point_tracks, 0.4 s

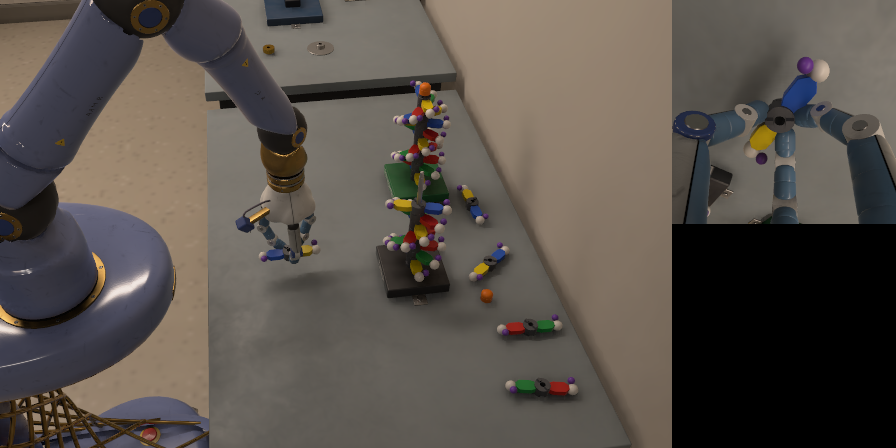R -78 41 1172, 1 72 69, -25 -67 70, 17, tips 0 -22 146, 14 9 145, -9 7 144. Base. Camera 1675, 0 -72 -69
0: (286.2, 194.3, 1.090)
1: (292.4, 253.8, 1.159)
2: (288.0, 239.0, 1.185)
3: (0.000, -0.022, 0.146)
4: (0.014, 0.009, 0.145)
5: (-0.009, 0.007, 0.144)
base: (0.000, 0.000, 0.000)

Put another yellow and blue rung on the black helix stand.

0: (295.5, 167.6, 1.053)
1: (300.2, 228.0, 1.127)
2: (296.7, 219.4, 1.142)
3: (0.000, -0.013, 0.142)
4: (0.009, 0.000, 0.141)
5: (-0.008, 0.003, 0.143)
